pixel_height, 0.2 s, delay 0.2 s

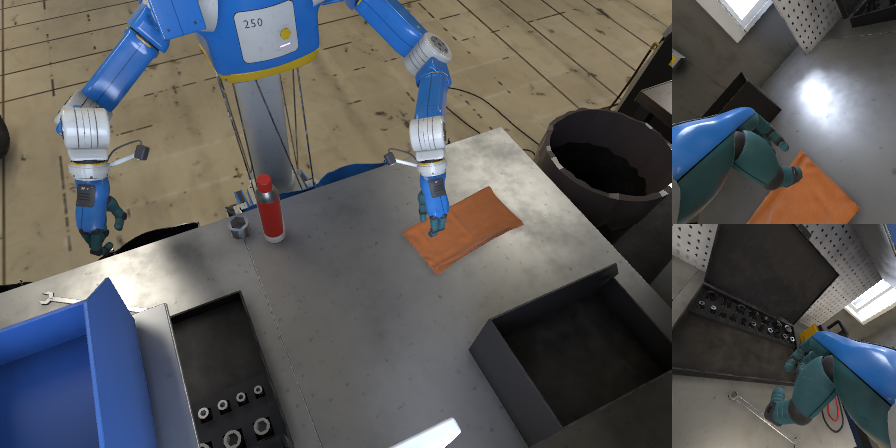R -438 737 487, 1 100 0, -14 0 -99, 18, tips 17 23 106, 17 68 107, 7 44 75. L 213 878 619, 0 100 0, -30 1 95, 17, tips 15 -24 124, 15 -69 125, 7 -43 74. Base. Camera 999, 0 82 58, 100 1 0

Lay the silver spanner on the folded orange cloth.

R095264188500501501498t501502500i500500500m499500500 L427224121500500500500t500500500i500500500m500500500 B500500500
